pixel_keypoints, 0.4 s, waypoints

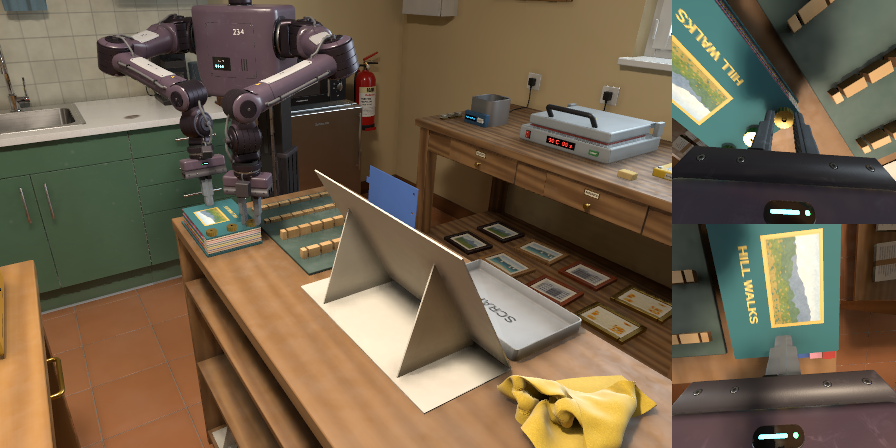R -348 -63 1378, 9 95 29, -86 22 -46, 0. L -213 -11 1261, 0 90 43, 98 7 -16, 23. Base. Camera 603, 0 -90 -43

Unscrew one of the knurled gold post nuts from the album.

R366398499378461500367463498 L411425501420489513409495489 B500500500
